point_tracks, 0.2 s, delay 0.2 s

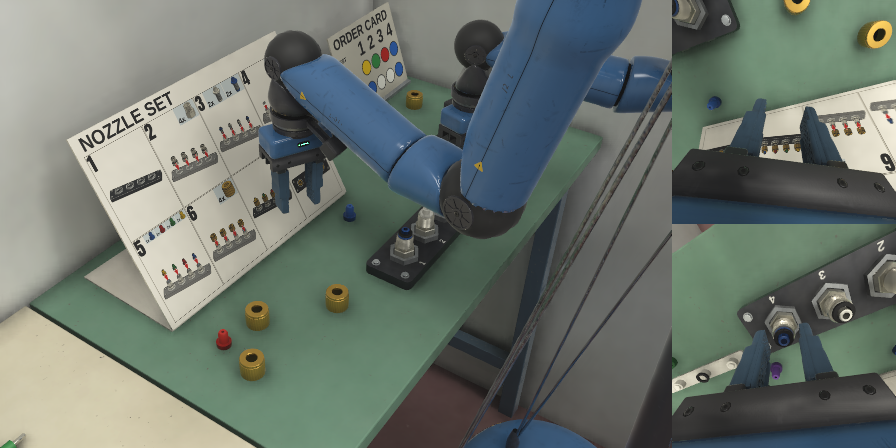R 216 -94 1322, 0 79 61, -76 40 -51, 35. L -57 -39 1166, 0 79 62, -89 28 -36, 40. Base. Camera 812, 1 -79 -62
0: (470.9, 104.6, 1.248)
1: (474.0, 161.6, 1.336)
2: (452.0, 173.4, 1.308)
10: (294.5, 126.7, 1.093)
11: (278.3, 202.0, 1.155)
12: (315.1, 191.1, 1.177)
base: (0.000, 0.000, 0.000)

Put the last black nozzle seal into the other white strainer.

0: (471.9, 95.2, 1.238)
1: (476.0, 152.8, 1.327)
2: (451.8, 165.5, 1.297)
10: (294.5, 126.7, 1.093)
11: (278.3, 202.0, 1.155)
12: (315.0, 191.0, 1.177)
